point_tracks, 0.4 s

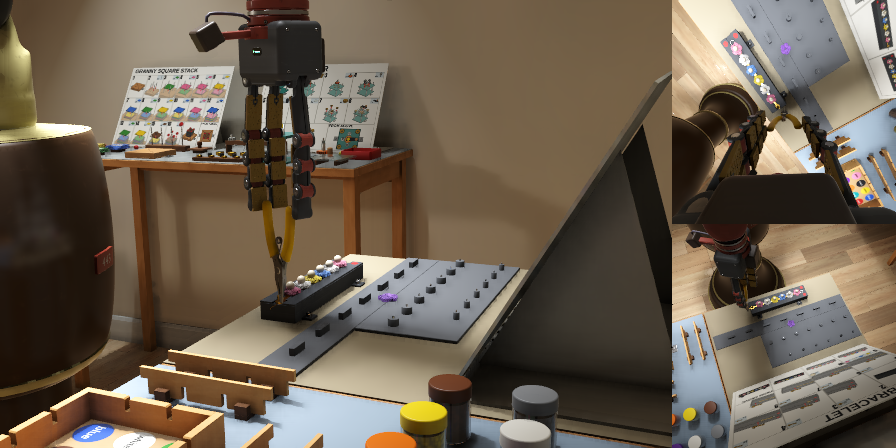R -56 -31 844, 2 98 21, 56 16 -81, 58. Camera 287, -2 -98 -21
0: (279.3, 80.0, 0.820)
1: (265.1, 189.5, 0.876)
2: (302.4, 199.0, 0.813)

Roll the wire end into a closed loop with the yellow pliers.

0: (280.4, 80.3, 0.812)
1: (293.1, 189.4, 0.874)
2: (274.4, 202.0, 0.799)
